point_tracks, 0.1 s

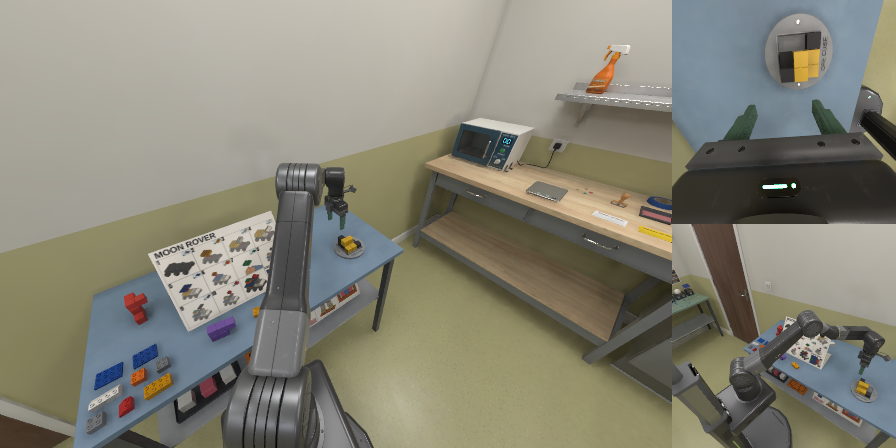R 0 -9 1021, 0 79 61, 60 49 -63, 79. Base. Camera 777, 0 -80 -61
0: (335.0, 198.5, 0.948)
1: (328.6, 216.0, 1.053)
2: (341.8, 226.5, 0.990)
base: (0.000, 0.000, 0.000)

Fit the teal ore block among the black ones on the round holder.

0: (321.5, 189.3, 0.917)
1: (316.4, 208.2, 1.022)
2: (330.0, 218.2, 0.961)
